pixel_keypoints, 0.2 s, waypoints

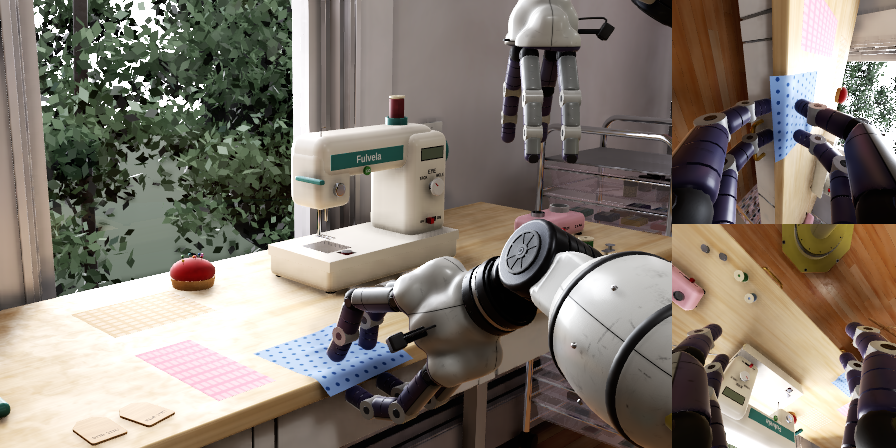R 341 -143 1449, 0 97 23, -3 23 -97, 202, tips 29 -117 235, 29 116 235, -29 116 235, -29 -116 235. L 39 189 1142, -56 42 71, -40 -89 21, 33, tips 30 29 234, 29 -30 235, -29 -30 234, -29 30 234. Camera 1209, 0 -97 -23

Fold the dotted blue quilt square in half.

R702266500 L588663497523684496537730498t500496500i500505500m500505500r500496500
